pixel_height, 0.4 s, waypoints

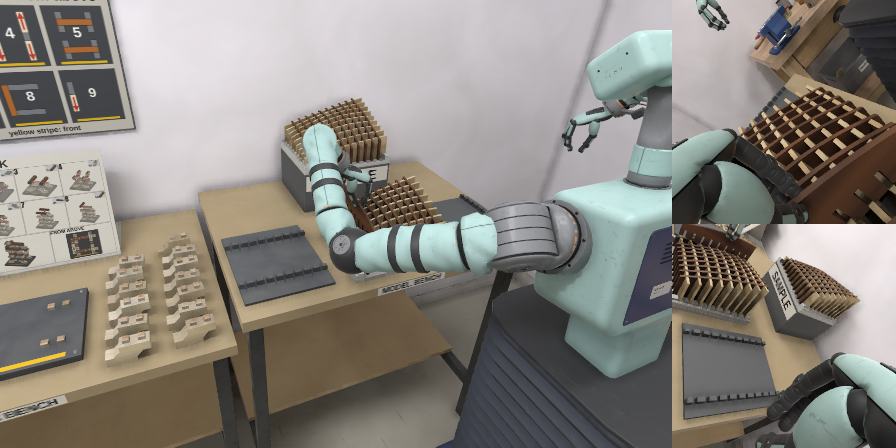R 662 389 1076, 0 100 0, -90 0 45, 13, tips 13 26 105, 18 52 106, 3 52 106. L 82 519 956, 7 100 2, -93 7 -36, 1, tips 13 -31 104, 18 -45 106, 3 -45 106. Base. Camera 658, 2 52 85, 100 -4 0

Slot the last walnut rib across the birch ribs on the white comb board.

R575146269500500500501t500500500i500500500m500500500 L358205130500500500499t500489496i499506498m500505498
